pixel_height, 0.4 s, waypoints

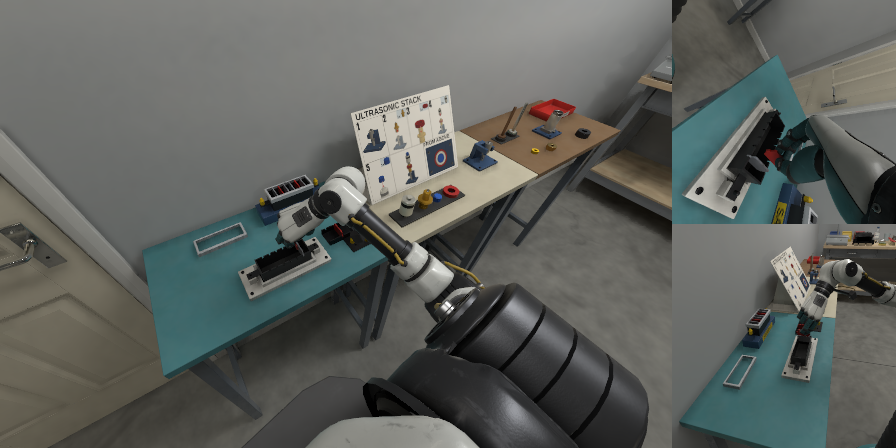R -108 549 455, -25 89 38, -84 0 -54, 0, tips 15 42 123, 23 55 125, 6 55 125, -10 41 57, -21 40 52. Base. Head -41 47. Camera 653, 0 73 68, 100 0 0

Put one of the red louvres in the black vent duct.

R291246080501499500501t502512496i499495498m500494497r499502499l500501499 B500500500
